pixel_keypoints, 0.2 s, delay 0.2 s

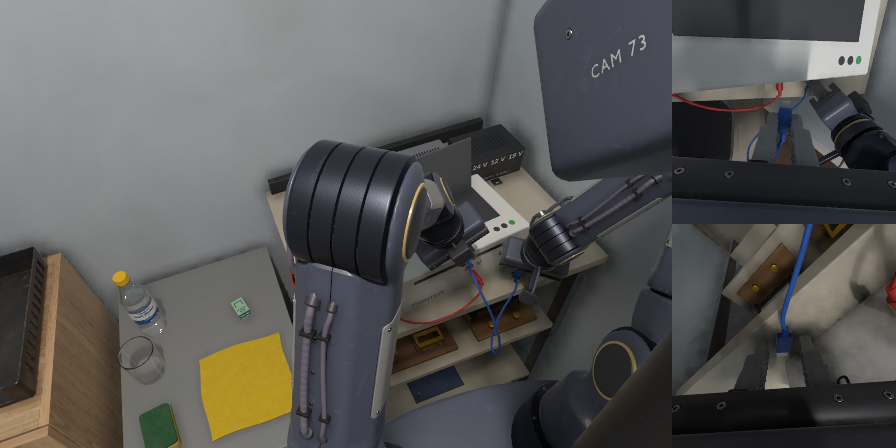R 373 95 961, 9 33 94, -94 -27 19, 31. L 225 56 828, 48 38 79, 79 -58 -20, 12. Base. Camera 825, -9 -67 -74

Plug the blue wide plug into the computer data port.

R700546504692574504670565503 L606509500631542501622551499
